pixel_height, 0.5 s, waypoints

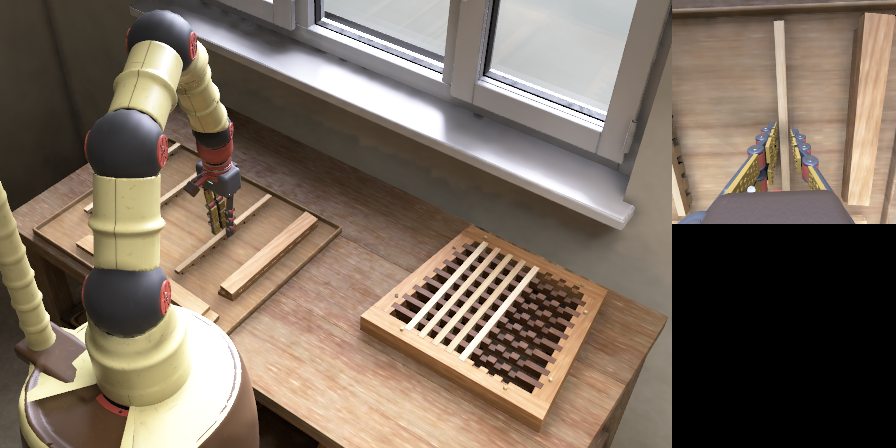R -257 1346 1435, 0 100 0, 80 0 -60, 20. Base. Camera 1388, 0 68 73, 100 0 0

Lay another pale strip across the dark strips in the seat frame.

R223226039500500500489 B500500500
